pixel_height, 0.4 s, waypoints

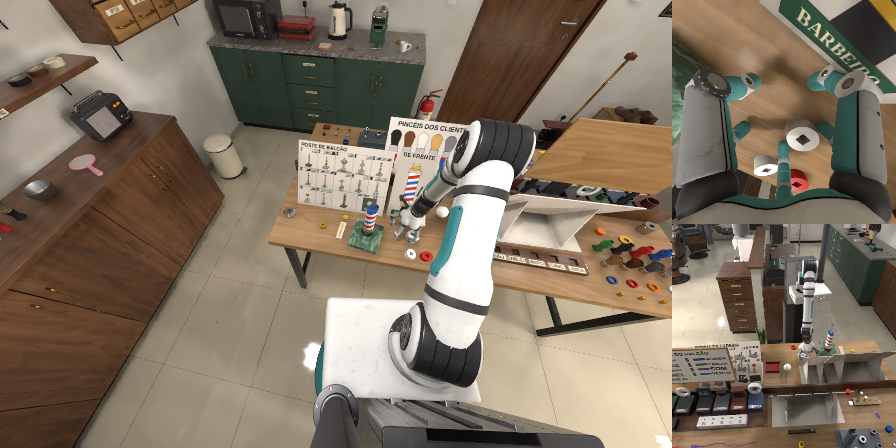R 307 867 531, -10 99 6, 85 12 -51, 94, tips 0 -55 147, 52 -17 147, 33 45 147, -32 44 146, -52 -17 147. Base. Camera 888, 0 84 54, 100 0 0

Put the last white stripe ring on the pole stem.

R403229020500500500490t500505500i495501500m496495500r504496500l505502500 B500500500
